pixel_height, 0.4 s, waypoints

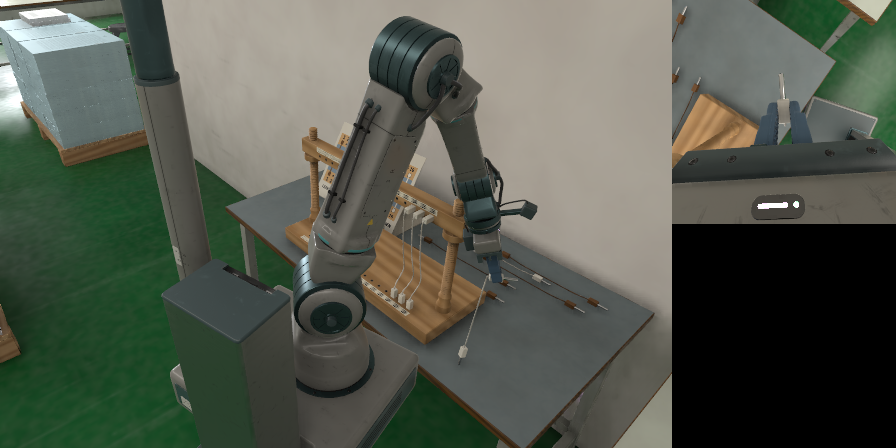R 334 648 794, 33 94 -7, -22 0 -98, 13. Base. Camera 977, 0 55 83, 100 0 0

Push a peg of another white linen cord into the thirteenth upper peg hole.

R495272329500500500487 B500500500
